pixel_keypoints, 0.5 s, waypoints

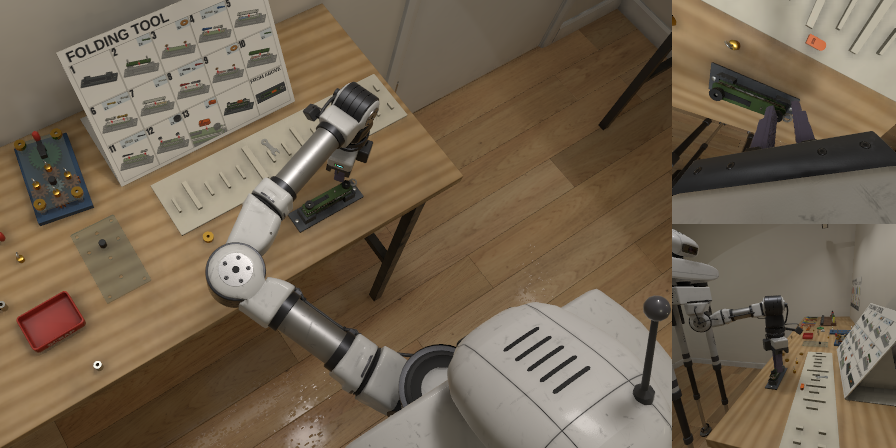R 13 -109 1406, -10 43 90, 32 -84 44, 22. Base. Camera 2143, 10 -43 -90

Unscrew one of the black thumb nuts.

R518381493501432497520425490 B500500500
